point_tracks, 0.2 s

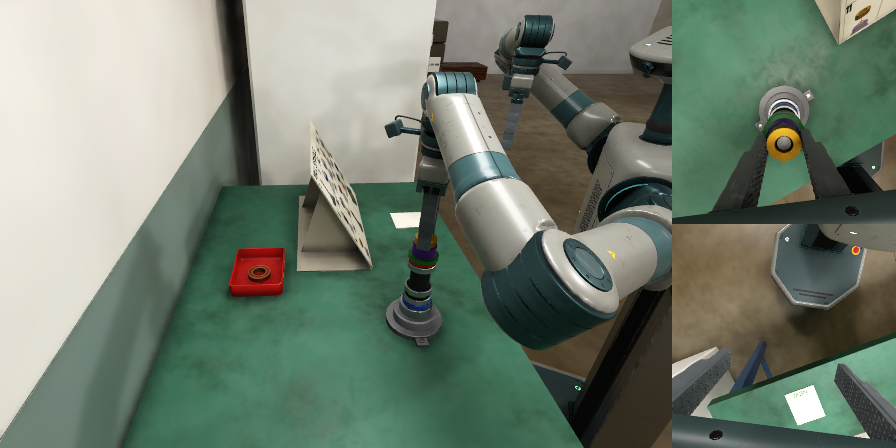R 472 -238 1081, -1 86 51, -43 46 -78, 128. L 170 23 748, -2 86 51, 34 -48 81, 41. Base. Camera 616, 1 -86 -51
0: (519.1, 90.3, 1.019)
1: (510.3, 128.2, 1.138)
2: (505.6, 143.9, 1.023)
10: (434.5, 177.0, 0.686)
11: (427.3, 227.3, 0.773)
12: (422.4, 243.7, 0.723)
base: (0.000, 0.000, 0.000)

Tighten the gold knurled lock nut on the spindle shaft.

0: (519.1, 90.3, 1.019)
1: (510.4, 128.2, 1.138)
2: (505.6, 143.9, 1.023)
10: (435.0, 177.3, 0.687)
11: (435.2, 231.7, 0.761)
12: (415.8, 239.5, 0.736)
